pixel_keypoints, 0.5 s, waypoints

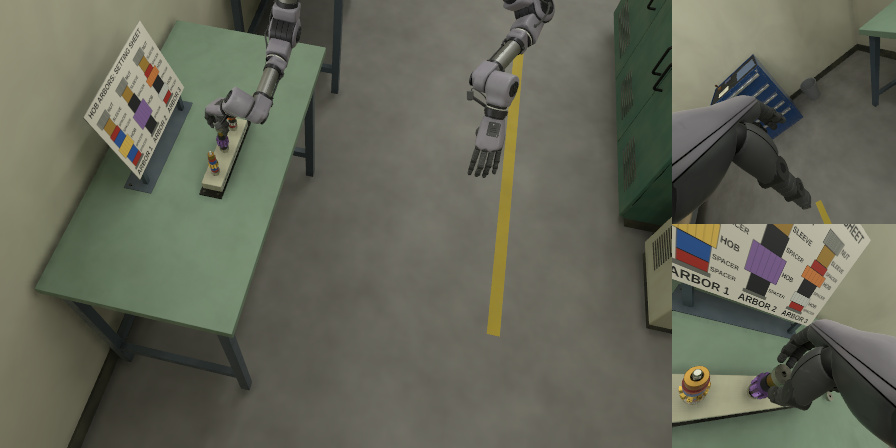R -388 -320 1912, -4 50 87, -74 -59 31, 37, tips 15 21 125, 23 73 126, 5 73 125, -11 40 66, -27 37 60. L 418 -201 1711, -3 50 87, 23 -84 49, 96, tips 15 12 123, 26 -105 124, 5 -106 125, -16 -106 122, -40 -102 103. Base. Camera 1677, 3 -50 -87

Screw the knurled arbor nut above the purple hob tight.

R378319500392354507376359493t500500500i500500499m500501500r500500500l500500500 L648360500 B500500500
